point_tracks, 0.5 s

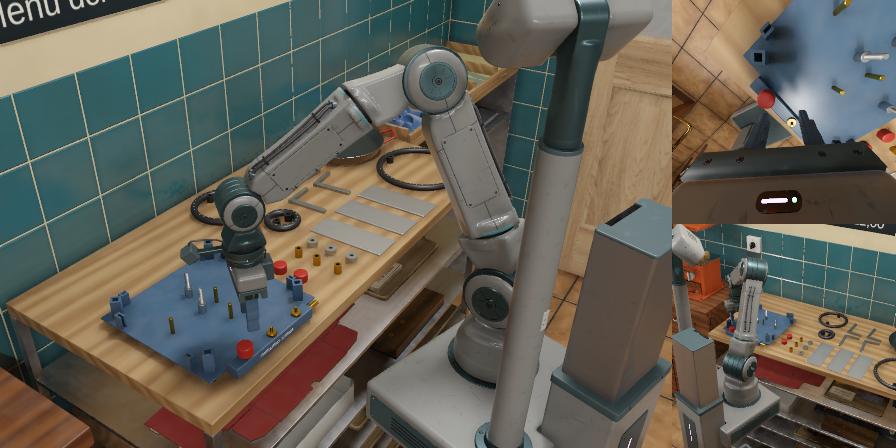R -150 158 1171, 0 85 53, -32 -50 80, 42. Base. Camera 845, 0 -85 -53
0: (243.6, 257.4, 1.107)
1: (252.7, 325.1, 1.146)
2: (245.0, 303.4, 1.196)
base: (0.000, 0.000, 0.000)

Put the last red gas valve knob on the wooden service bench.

0: (236.1, 272.4, 1.084)
1: (245.7, 341.2, 1.123)
2: (238.0, 318.7, 1.172)
